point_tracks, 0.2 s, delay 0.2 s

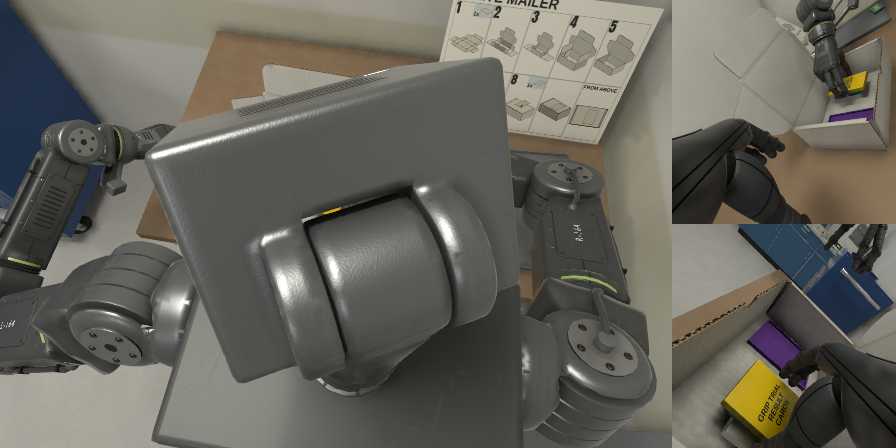R -11 -61 917, -1 41 91, -98 -19 7, 66, tips 13 -1 104, 20 78 105, 5 78 105, -8 33 53, -19 34 47. L -298 -117 819, 13 32 94, -80 59 -9, 81, tips 13 7 104, 17 -86 105, 4 -87 105, -11 -86 103, -23 -86 87. Base. Camera 1652, 1 -42 -91
0: (330.3, 165.3, 0.808)
1: (349.5, 198.6, 0.914)
2: (310.8, 191.2, 0.920)
3: (0.013, -0.001, 0.104)
4: (0.020, 0.078, 0.105)
5: (0.005, 0.078, 0.105)
6: (-0.008, 0.033, 0.053)
7: (-0.019, 0.034, 0.047)
10: (148.3, 130.7, 0.706)
11: (160.4, 178.0, 0.814)
12: (203.4, 148.0, 0.823)
13: (0.013, 0.007, 0.104)
14: (0.017, -0.086, 0.105)
15: (0.004, -0.087, 0.105)
16: (-0.011, -0.086, 0.103)
17: (-0.023, -0.086, 0.087)
base: (0.000, 0.000, 0.000)

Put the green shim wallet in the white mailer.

0: (343.5, 149.6, 0.744)
1: (362.3, 188.2, 0.850)
2: (321.1, 178.7, 0.858)
4: (0.020, 0.079, 0.105)
5: (0.005, 0.079, 0.105)
6: (-0.008, 0.034, 0.055)
7: (-0.018, 0.033, 0.049)
10: (148.4, 130.6, 0.706)
11: (160.5, 177.8, 0.814)
12: (203.3, 148.0, 0.823)
13: (0.012, 0.007, 0.104)
16: (-0.011, -0.086, 0.102)
